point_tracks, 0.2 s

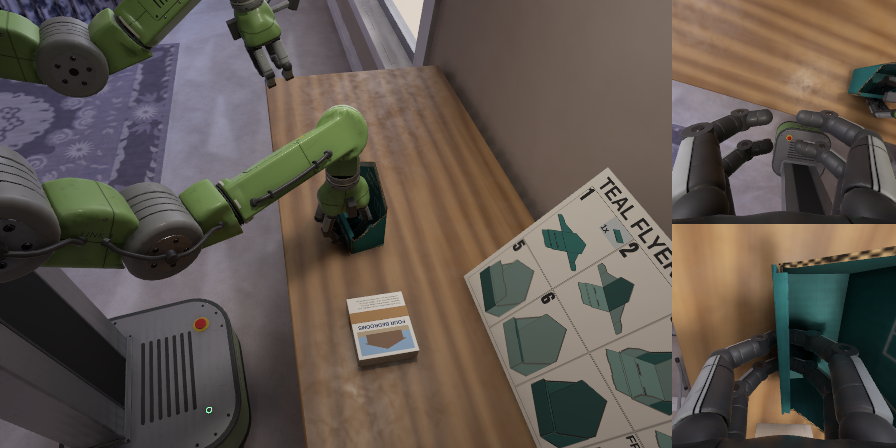R 16 14 829, 3 62 78, 95 -27 18, 3, tips 18 -9 143, 18 10 142, -18 10 143, -18 -9 143. L -123 -297 821, 19 56 80, 43 69 -58, 23, tips 19 19 130, 18 -19 130, -18 -19 131, -18 19 130. Base. Camera 1406, 1 -63 -78
0: (342.1, 189.5, 0.735)
1: (337.6, 231.4, 0.827)
2: (348.1, 228.3, 0.831)
3: (0.018, -0.009, 0.143)
4: (0.018, 0.010, 0.142)
5: (-0.018, 0.010, 0.143)
6: (-0.018, -0.009, 0.143)
10: (253.8, 18.7, 0.725)
11: (277.9, 81.2, 0.809)
12: (270.8, 71.1, 0.834)
13: (0.019, 0.019, 0.130)
14: (0.018, -0.019, 0.130)
15: (-0.018, -0.019, 0.131)
16: (-0.018, 0.019, 0.130)
base: (0.000, 0.000, 0.000)

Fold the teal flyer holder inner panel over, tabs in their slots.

0: (342.0, 189.5, 0.736)
1: (338.1, 231.3, 0.828)
2: (347.6, 228.5, 0.831)
3: (0.018, -0.010, 0.143)
10: (253.9, 18.7, 0.725)
11: (278.1, 81.3, 0.809)
12: (270.9, 71.2, 0.834)
13: (0.019, 0.020, 0.131)
14: (0.018, -0.019, 0.131)
15: (-0.018, -0.019, 0.130)
